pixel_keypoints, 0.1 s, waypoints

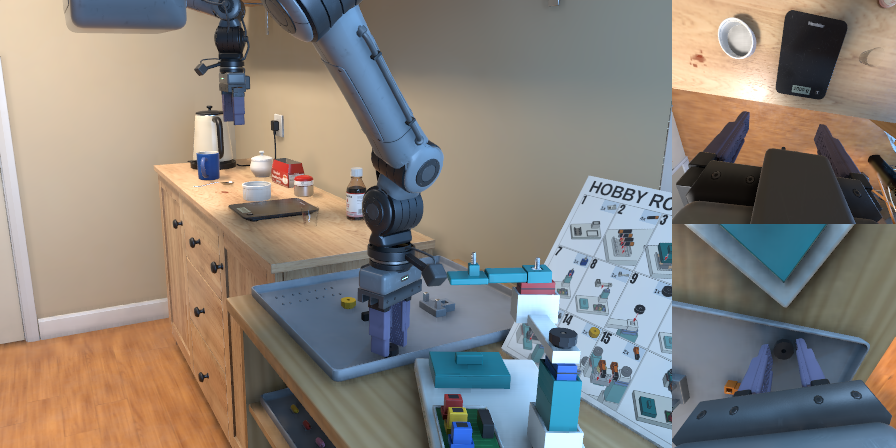R 81 178 928, 0 97 26, -66 19 -72, 35. L -279 -287 1672, 0 97 26, 42 24 -88, 94. Base. Camera 441, 0 -97 -26

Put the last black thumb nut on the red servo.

R553569502555677489548684516 L396274500 B500500500
